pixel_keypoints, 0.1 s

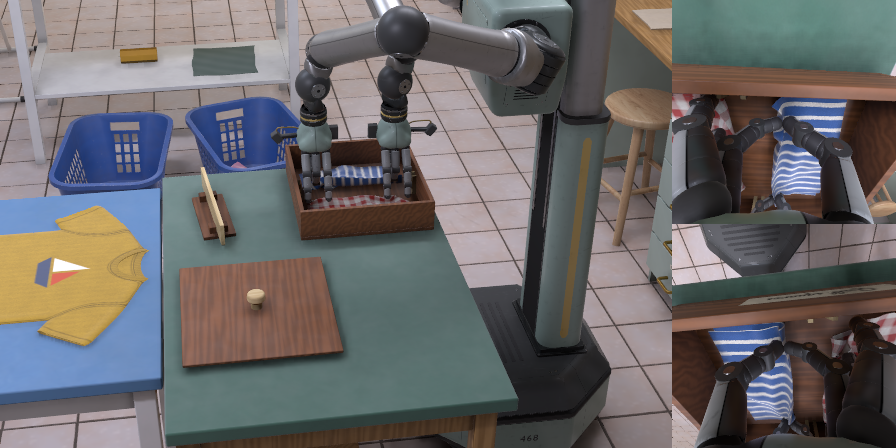R 128 -112 2436, 0 85 53, 11 52 -84, 0, tips 0 -9 143, 23 79 144, 0 7 142, -23 79 145. L -48 -103 2422, 1 85 53, -11 -53 84, 0, tips 0 7 142, 23 -79 145, 0 -9 142, -23 -79 144. Base. Camera 1191, -1 -86 -51

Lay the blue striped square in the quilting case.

R557356498554420500556432495t500486502i500519489m500514505r500518490 L477362497478426500480437495t500516502i500484491m500488504r500481489 B500500500
